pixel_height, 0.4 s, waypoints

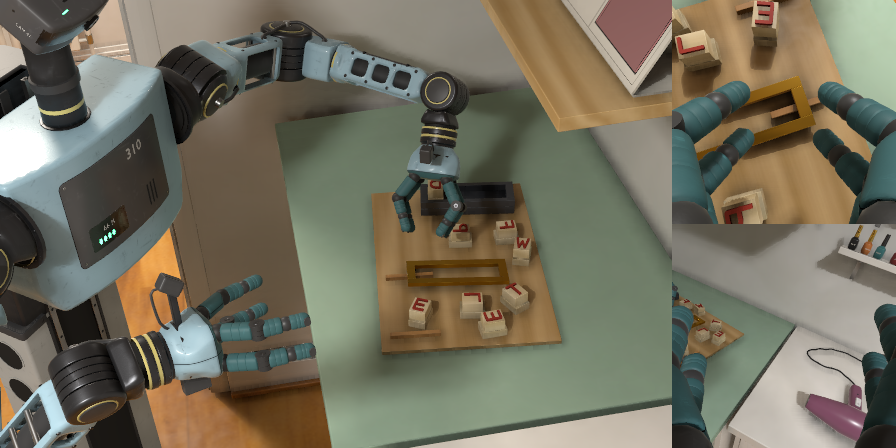R -128 781 844, 88 7 47, 47 -28 -84, 112, tips 19 -66 131, 19 66 131, -19 66 131, -19 -66 131. L 68 1041 1320, -20 77 -61, -95 0 32, 42, tips 19 29 131, 19 -29 131, -19 -30 131, -19 29 131. Base. Camera 1141, -5 61 79, 100 8 0

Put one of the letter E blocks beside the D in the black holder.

R275315361500500500500m500500500 L419240099504558497501t500500500i500500500 B500500500
